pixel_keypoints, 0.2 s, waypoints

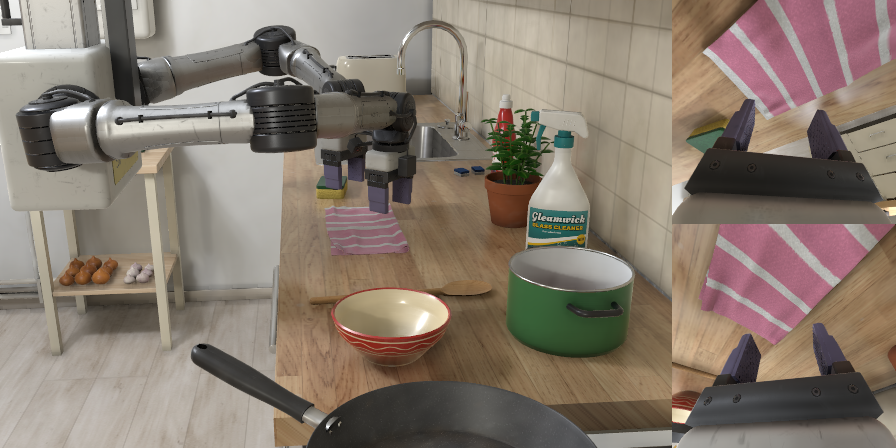R 104 -43 1449, 2 95 32, 62 -26 74, 66. L 19 -96 1608, 2 95 31, -63 26 -74, 66. Base. Camera 1415, -2 -95 -32

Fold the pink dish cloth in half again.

R553368509541468507561451511 L503348490493440488514425493 B500500500
